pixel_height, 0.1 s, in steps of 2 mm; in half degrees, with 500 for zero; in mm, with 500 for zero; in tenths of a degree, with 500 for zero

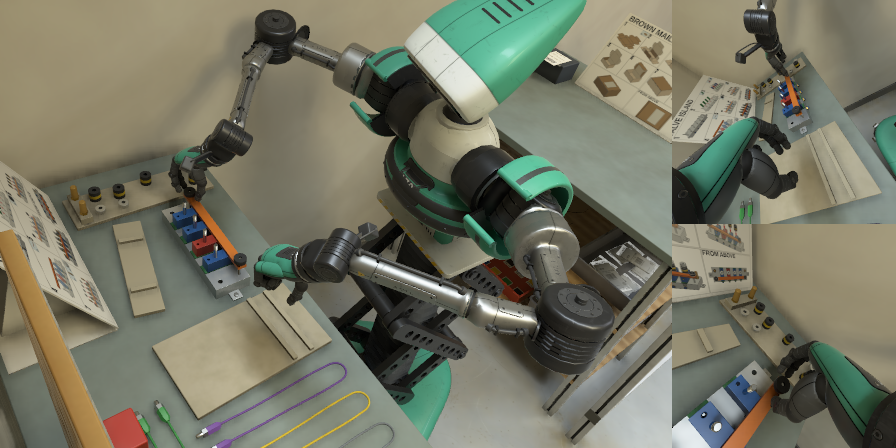R -190 868 971, -1 100 -2, -81 0 59, 35, tips 13 22 124, 24 71 125, 6 73 125, -10 40 62, -22 40 55. L 33 789 649, -2 100 0, 72 1 -69, 34, tips 15 -23 124, 23 -71 125, 6 -71 125, -10 -40 66, -21 -39 60. Base. Camera 1801, 11 68 72, 99 -16 0

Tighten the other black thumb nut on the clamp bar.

R188187471500500500498t502501500i500500500m500498500r500500502l501499503 L281289506t500500500i500500500r500500500l499500499 B500500500
